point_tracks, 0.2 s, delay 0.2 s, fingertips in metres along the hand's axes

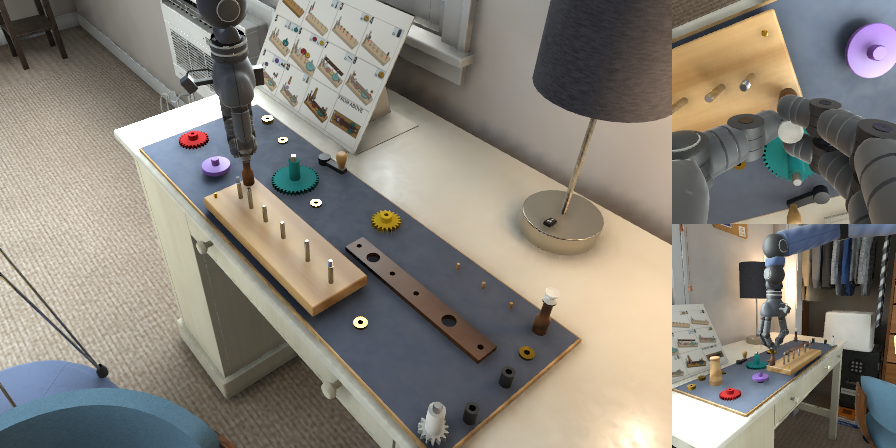R -167 -138 1037, 2 75 66, -26 -63 73, 0, tips 0 -13 176, 15 4 174, -15 10 176. Base. Camera 701, -1 -75 -66
0: (234.1, 87.1, 0.958)
1: (243.8, 150.0, 1.030)
2: (242.2, 144.1, 1.044)
3 thumb: (0.000, -0.013, 0.176)
4 index: (0.015, 0.004, 0.174)
5 middle: (-0.015, 0.010, 0.176)
base: (0.000, 0.000, 0.000)

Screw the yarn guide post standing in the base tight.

0: (235.3, 86.9, 0.960)
1: (245.8, 154.3, 1.020)
2: (241.1, 139.6, 1.057)
3 thumb: (0.000, -0.024, 0.176)
4 index: (0.015, 0.031, 0.179)
5 middle: (-0.015, 0.028, 0.179)
